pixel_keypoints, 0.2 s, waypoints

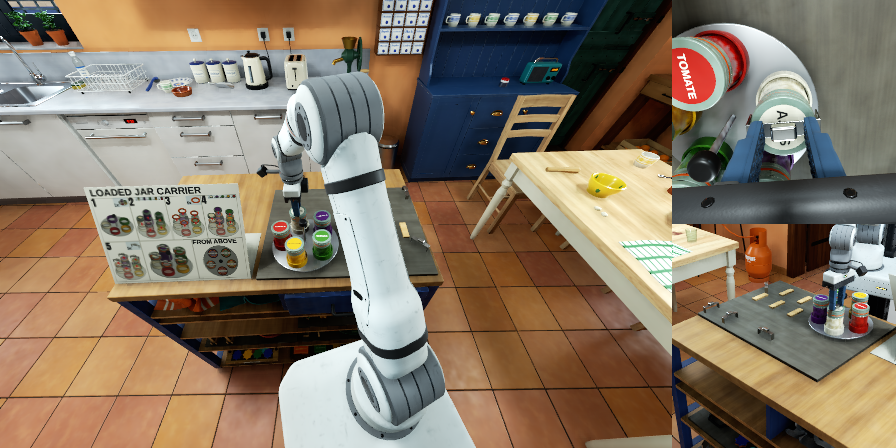R -131 -54 816, 0 68 73, -4 -73 68, 33. Camera 686, 0 -68 -73

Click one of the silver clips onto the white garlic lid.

R456431500460481504461468496
